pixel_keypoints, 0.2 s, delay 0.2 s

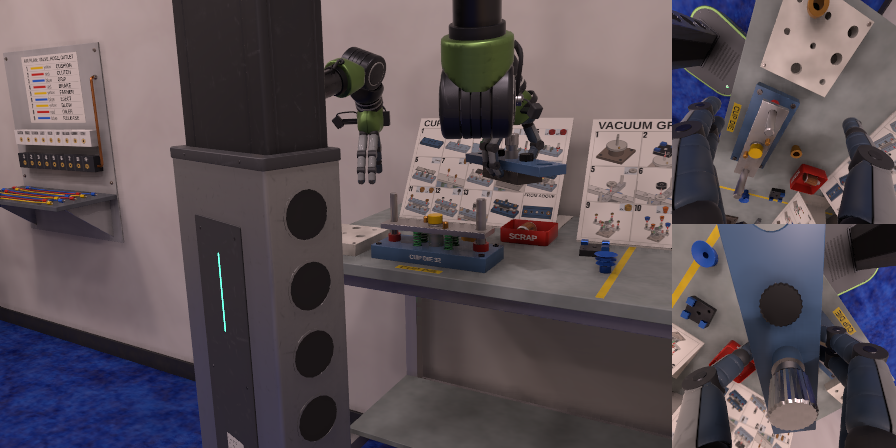R 346 -109 1223, 1 98 21, -95 8 -32, 49, tips 0 -32 145, 12 34 147, -12 34 147. L 82 -116 1383, 5 97 22, 24 -23 94, 126, tips 0 75 145, 12 -74 146, -12 -74 147. Base. Camera 387, -5 -97 -23

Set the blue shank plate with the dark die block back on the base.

R638321530644409532626412524t500540481i500465488m500465488 L514341519519414519513429519t500500500i500500500m500500500 B500500500
